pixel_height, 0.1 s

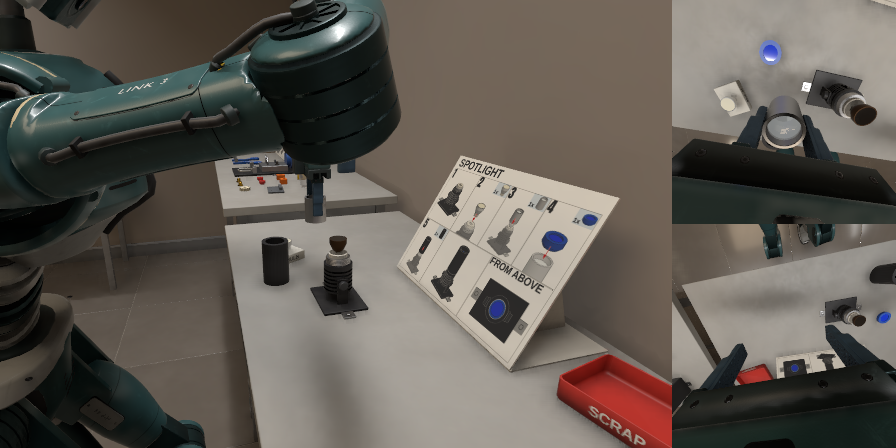R -7 88 577, 0 100 0, -33 0 94, 110. L -46 254 925, 0 100 0, 26 0 -97, 47. Base. Camera 419, 0 30 95, 100 0 0

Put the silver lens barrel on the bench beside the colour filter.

R329154331 L312218134500500500494 B500500500
